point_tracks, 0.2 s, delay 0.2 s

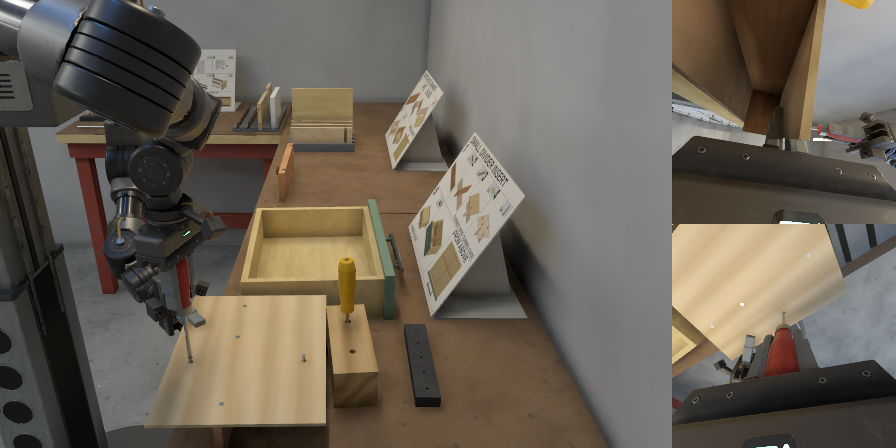R -233 107 847, 1 91 42, -32 40 -86, 27. L -244 177 995, 67 31 -68, 0 -91 -42, 5. Base. Camera 1469, 0 -91 -42
0: (169.4, 221.8, 0.797)
1: (188.2, 286.8, 0.867)
2: (170.9, 302.5, 0.827)
10: (165.3, 296.2, 1.076)
11: (196.1, 317.7, 0.990)
12: (197.6, 329.4, 1.000)
base: (0.000, 0.000, 0.000)

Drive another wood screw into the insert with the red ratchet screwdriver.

0: (170.1, 224.2, 0.797)
1: (177.3, 293.8, 0.855)
2: (183.4, 299.3, 0.841)
10: (165.6, 296.7, 1.076)
11: (196.6, 319.4, 0.991)
12: (197.8, 328.8, 0.999)
